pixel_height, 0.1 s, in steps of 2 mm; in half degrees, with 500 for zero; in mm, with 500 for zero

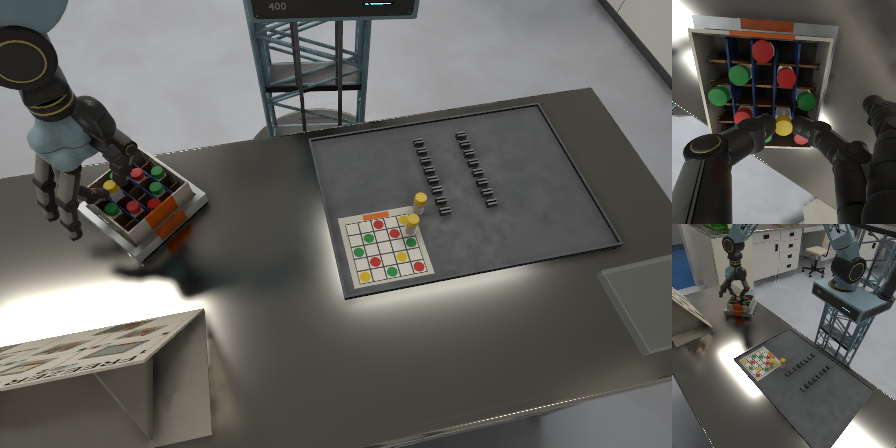R -390 625 450, -2 100 -2, -60 -3 -80, 14, tips 0 -20 175, 30 94 176, 0 17 177, -30 95 177. Camera 1583, 0 86 51, 100 0 0

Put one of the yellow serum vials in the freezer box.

R109184477500500500486t500516494i500500500m500476489r500500500
